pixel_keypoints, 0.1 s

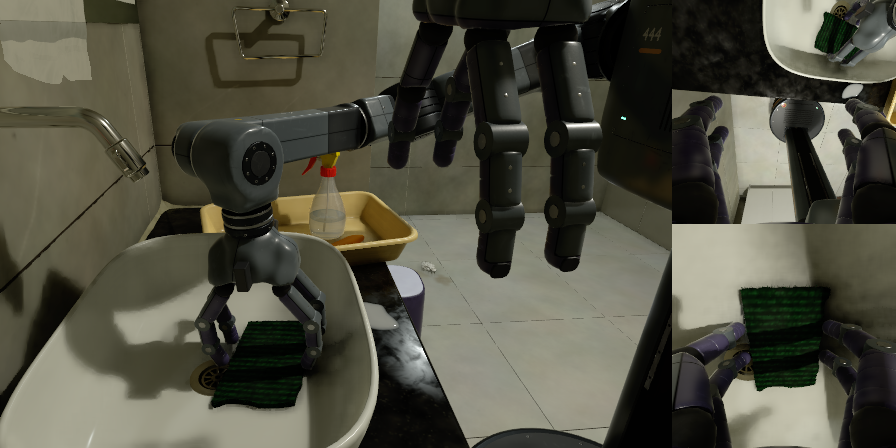R -94 166 625, 6 91 42, 99 -1 -12, 98, tips 22 -59 176, 22 58 176, -22 59 176, -22 -58 176. L 95 -27 341, -3 89 45, -20 -45 87, 151, tips 22 88 176, 22 -88 176, -22 -88 176, -22 88 176. Camera 446, 3 -92 -39

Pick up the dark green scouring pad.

R420572506389682505475685505t500500500i500500500m500500500r500500500
